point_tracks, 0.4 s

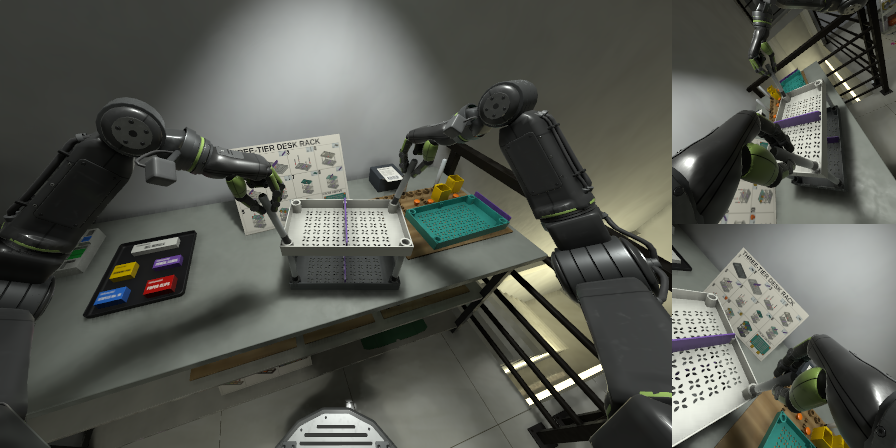R 185 -135 559, -11 64 76, -60 -65 46, 9, tips 15 34 124, 23 56 125, 6 59 125, -10 43 56, -22 42 51. L -140 -35 453, 16 67 73, -87 44 -22, 8, tips 15 -35 124, 23 -58 125, 6 -60 124, -10 -43 56, -22 -42 51. Base. Head 0 43. Camera 595, 0 -73 -68
0: (429.9, 121.5, 0.468)
1: (413.5, 172.0, 0.553)
2: (404.8, 165.7, 0.566)
3: (0.015, 0.034, 0.124)
4: (0.023, 0.056, 0.125)
5: (0.006, 0.059, 0.125)
6: (-0.010, 0.043, 0.056)
7: (-0.022, 0.042, 0.051)
10: (238.1, 152.3, 0.366)
11: (259.4, 208.6, 0.450)
12: (272.5, 202.7, 0.456)
13: (0.015, -0.035, 0.124)
14: (0.023, -0.058, 0.125)
15: (0.006, -0.060, 0.124)
16: (-0.010, -0.043, 0.056)
17: (-0.022, -0.042, 0.051)
base: (0.000, 0.000, 0.000)
head: (0.000, 0.749)

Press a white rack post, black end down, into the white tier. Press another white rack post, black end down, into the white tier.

0: (412.8, 119.0, 0.496)
1: (404.2, 169.4, 0.572)
2: (398.2, 166.3, 0.583)
3: (0.016, 0.049, 0.119)
4: (0.022, 0.050, 0.122)
5: (0.005, 0.051, 0.121)
6: (-0.011, 0.043, 0.056)
7: (-0.021, 0.042, 0.051)
10: (265.6, 150.4, 0.383)
11: (273.8, 206.9, 0.462)
12: (283.1, 204.0, 0.468)
13: (0.016, -0.052, 0.118)
14: (0.022, -0.052, 0.123)
15: (0.006, -0.051, 0.121)
16: (-0.010, -0.043, 0.055)
17: (-0.021, -0.041, 0.051)
head: (0.002, 0.749)
